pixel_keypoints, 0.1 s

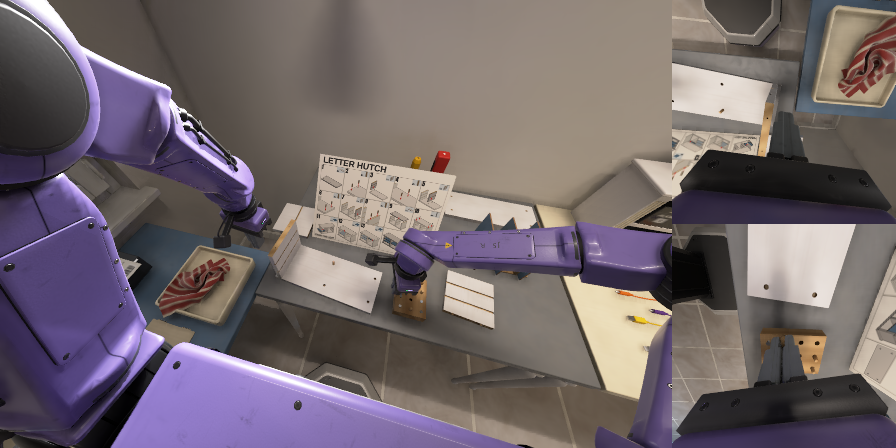R 171 180 628, 1 61 79, 4 -79 61, 6. L -204 46 585, 0 61 79, -94 -28 21, 0. Base. Head 14 52. Camera 698, 0 -61 -79

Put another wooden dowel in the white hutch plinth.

R554562507546596511545587502 L407480499 B500500500
